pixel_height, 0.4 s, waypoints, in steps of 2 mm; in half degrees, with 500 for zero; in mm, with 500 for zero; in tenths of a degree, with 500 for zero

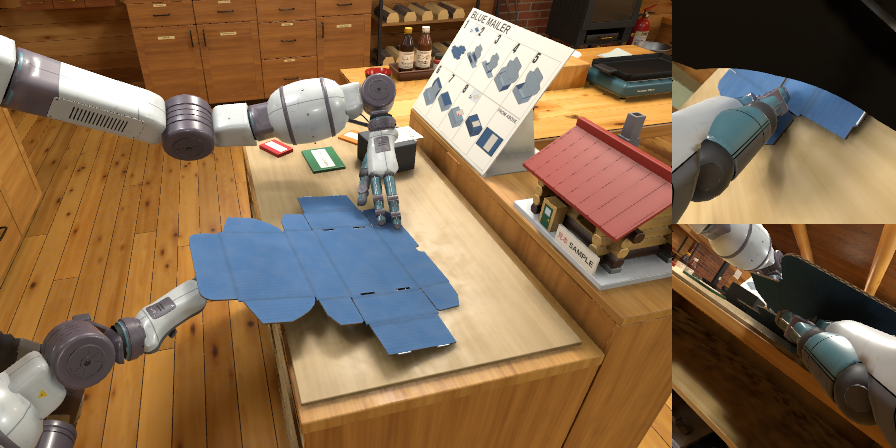R -213 651 624, 47 79 39, 61 -61 51, 36, tips 74 127 91, 38 178 119, 6 189 126. L 106 616 970, 12 99 -3, -5 4 100, 36, tips 72 -128 91, 38 -178 119, 6 -190 125. Base. Camera 1388, 0 57 82, 100 1 0

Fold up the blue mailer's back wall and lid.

R236307382501495500499t499501500i500499501m500499502 L381204384504501501498t500499500i500501500m501505504 B500500500
